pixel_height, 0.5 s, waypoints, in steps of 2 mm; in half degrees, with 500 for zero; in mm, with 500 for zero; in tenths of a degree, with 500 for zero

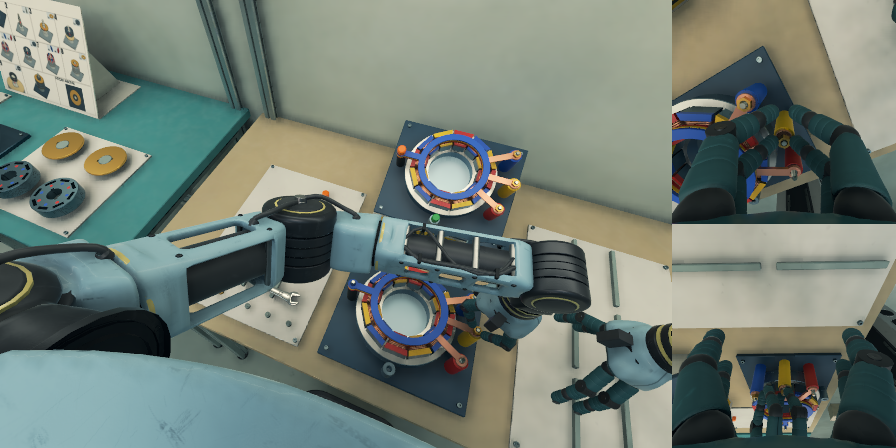R 378 543 98, -24 97 10, -38 0 -92, 112, tips 19 -66 132, 19 66 131, -19 66 131, -19 -66 131. L 265 559 163, 6 100 6, 64 0 -77, 8, tips 19 12 131, 19 -13 131, -19 -13 132, -19 14 132. Base. Camera 1530, 0 83 55, 100 0 0

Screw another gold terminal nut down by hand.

R570359493500500499500t500500500i500500500m500500500r500499500 L487323486500532500501t500500500i500500500m500502500r500497499 B500500500
